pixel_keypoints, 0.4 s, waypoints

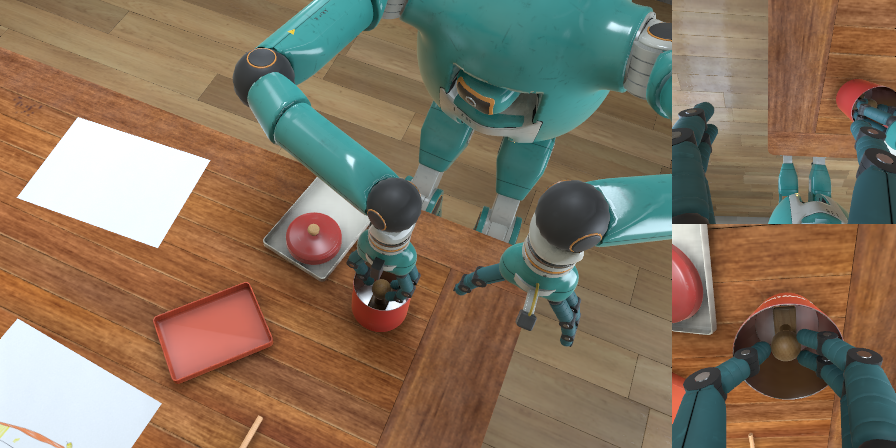R 73 96 1067, -1 52 86, 91 37 -21, 25, tips 0 -21 146, 12 20 147, -12 21 147. L 238 112 879, -1 52 86, -91 -36 21, 126, tips 0 75 145, 12 -74 147, -12 -74 147. Camera 1042, 1 -52 -86

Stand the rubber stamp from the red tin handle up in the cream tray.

R550534501537583499551592503t500510497i500491497m500492498 L702562500
